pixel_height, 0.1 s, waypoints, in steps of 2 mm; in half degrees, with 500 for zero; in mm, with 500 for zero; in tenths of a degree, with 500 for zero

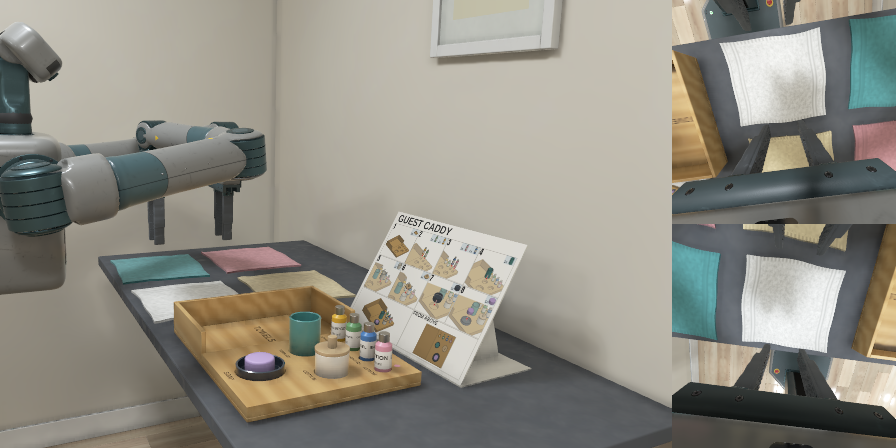R -445 348 1617, 0 100 0, 46 0 -89, 51. L -290 349 1699, -1 100 0, -47 -1 88, 51. Base. Camera 1324, 1 18 98, 100 -3 0

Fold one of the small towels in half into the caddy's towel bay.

R156260457500500500501 L222255456500499500500 B500501500
